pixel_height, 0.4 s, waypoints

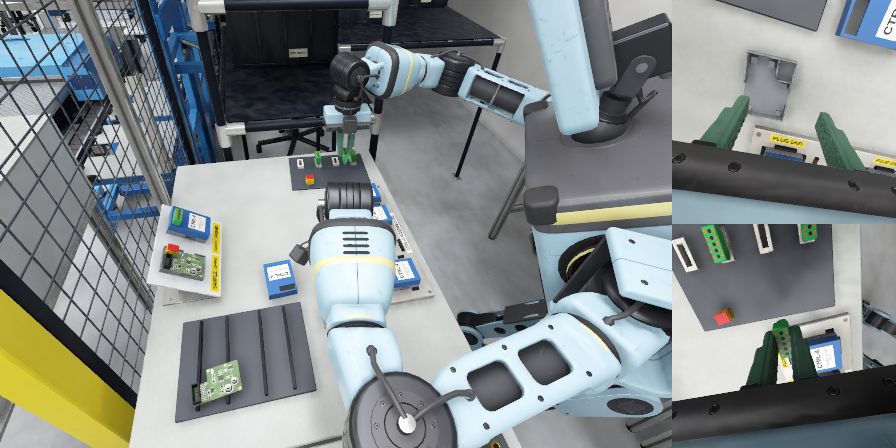R 41 511 799, 0 100 0, 98 0 18, 14. L 29 559 400, 0 100 0, -26 -1 97, 73. Base. Camera 624, 2 70 71, 100 -3 0

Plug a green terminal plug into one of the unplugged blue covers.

R353172113499498499493 L335303035499500499500 B500500500
